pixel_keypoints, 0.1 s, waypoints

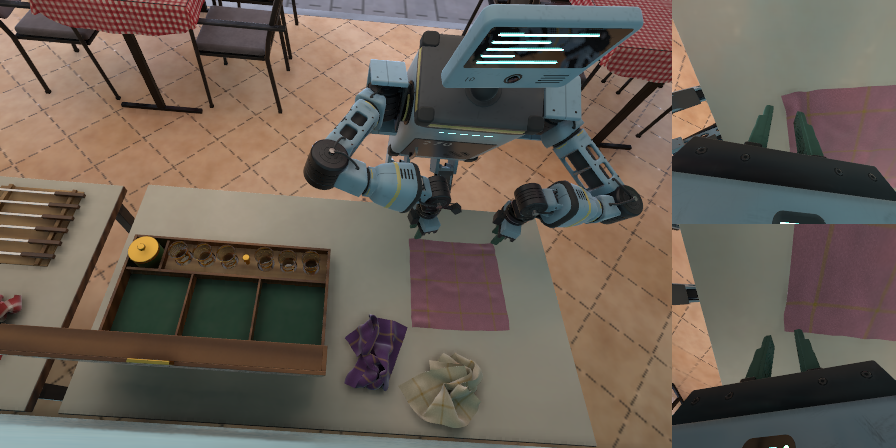R 255 21 1124, -6 50 86, 25 85 -47, 30. L 514 39 1133, -6 50 86, -34 80 -49, 30. Base. Camera 1022, 6 -50 -86

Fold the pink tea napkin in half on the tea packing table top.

R589491509575507511582532506 L672499512653538508656514513 B500499500
